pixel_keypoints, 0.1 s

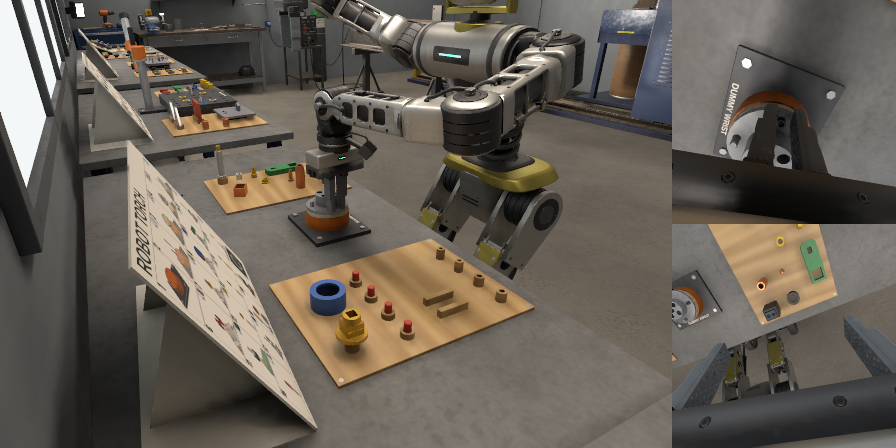R -111 -442 1128, 2 90 44, -30 -42 86, 110. L 0 -42 966, 2 90 44, -82 27 -51, 14. Base. Camera 1236, -2 -90 -44

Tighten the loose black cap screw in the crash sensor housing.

R451151500 L499385502496473498505464507 B500500500
